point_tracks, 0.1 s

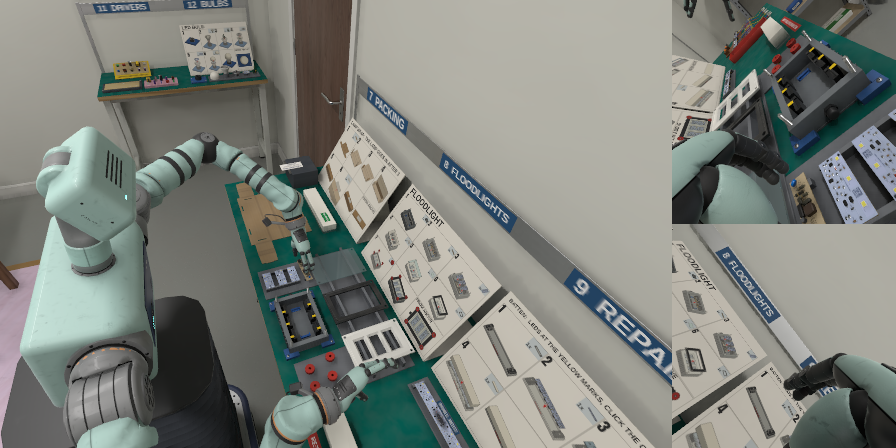R 86 324 762, 68 30 66, 55 -81 -19, 81, tips 13 -10 103, 18 89 104, 3 90 105. L -109 119 1162, -4 74 67, -55 -57 61, 67, tips 13 1 105, 18 -79 106, 4 -79 106. Base. Camera 920, 4 -74 -67
0: (337.3, 377.9, 0.682)
1: (362.9, 396.7, 0.772)
2: (390.6, 361.4, 0.752)
3: (0.013, -0.010, 0.103)
4: (0.018, 0.089, 0.104)
5: (0.003, 0.090, 0.105)
10: (299.6, 233.2, 1.082)
11: (293.9, 252.1, 1.188)
12: (307.5, 269.7, 1.135)
13: (0.013, 0.001, 0.105)
14: (0.018, -0.079, 0.106)
15: (0.004, -0.079, 0.106)
base: (0.000, 0.000, 0.000)

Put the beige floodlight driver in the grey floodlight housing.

0: (337.4, 378.0, 0.682)
1: (363.0, 396.8, 0.772)
2: (390.7, 361.5, 0.752)
5: (0.003, 0.089, 0.105)
10: (299.7, 233.6, 1.084)
11: (295.5, 251.0, 1.196)
12: (306.0, 272.2, 1.130)
13: (0.013, 0.008, 0.104)
14: (0.018, -0.087, 0.105)
15: (0.004, -0.087, 0.105)
